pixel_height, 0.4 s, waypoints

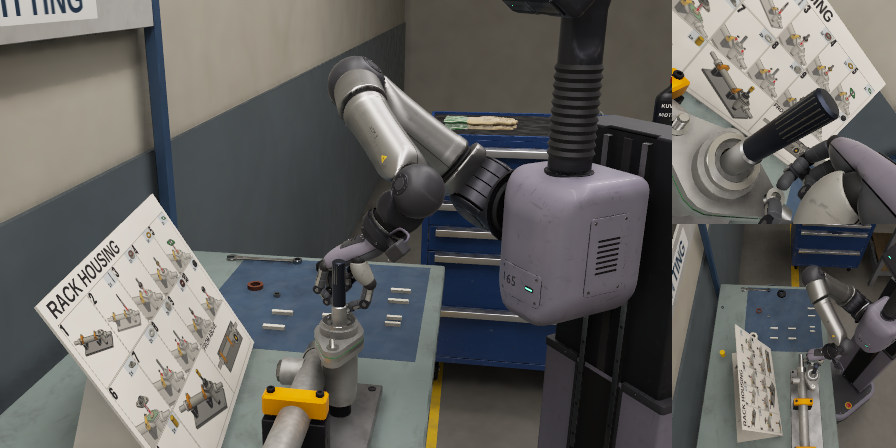R 7 425 905, 0 100 0, -94 0 34, 5, tips 15 25 92, 16 48 91, 5 38 54, -8 36 48. Base. Camera 572, 0 31 95, 100 1 0

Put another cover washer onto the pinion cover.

R343313140500500500495t500505497i500496499m500500500r500500500 B500500500
